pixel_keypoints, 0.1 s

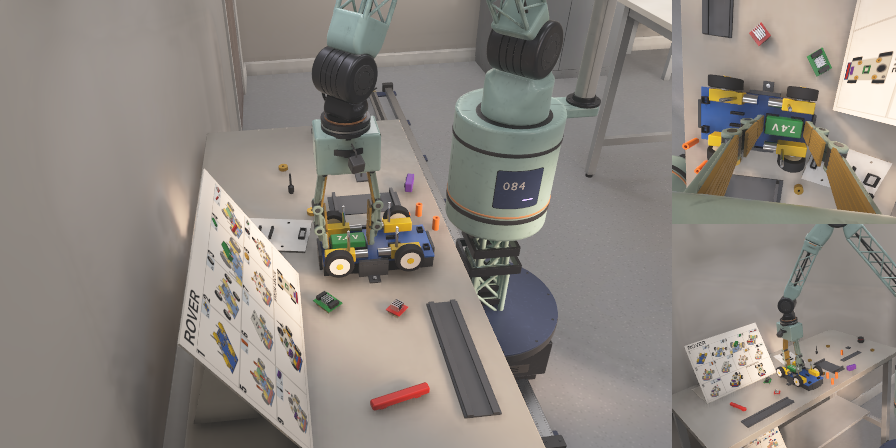R 24 19 1231, 3 81 58, -99 8 -7, 80. Base. Camera 798, -3 -81 -58

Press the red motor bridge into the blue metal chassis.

R510437500534509500487515500 B500500500
